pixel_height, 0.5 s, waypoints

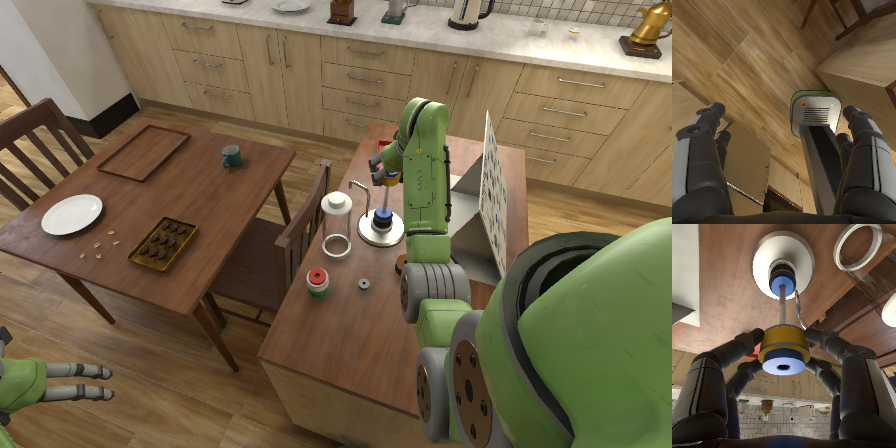R 139 573 647, -9 89 45, -98 1 -22, 42, tips 19 -28 146, 18 30 146, -18 28 146, -18 -28 146. L -451 598 116, 0 100 0, 88 0 47, 126, tips 18 74 147, 18 -74 147, -18 -74 147, -18 74 147. Base. Head -28 50. Camera 799, 0 77 64, 100 0 0

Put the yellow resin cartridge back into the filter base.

R386193151500500500485t500513496i500480494m500480494r500518494 L054407202 B500500500 E501500
